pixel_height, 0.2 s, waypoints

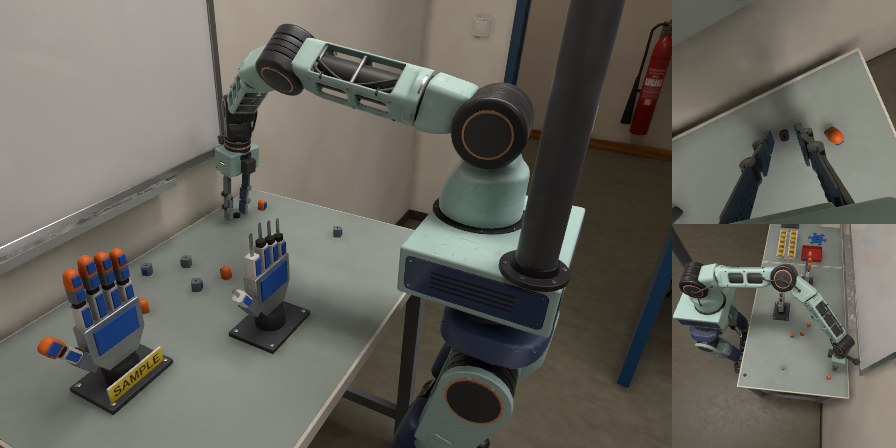R -258 619 1205, -12 99 10, 62 0 78, 38. Base. Camera 644, 0 48 88, 100 -1 0

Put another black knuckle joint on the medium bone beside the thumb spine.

R235208025500500500462 B500500500
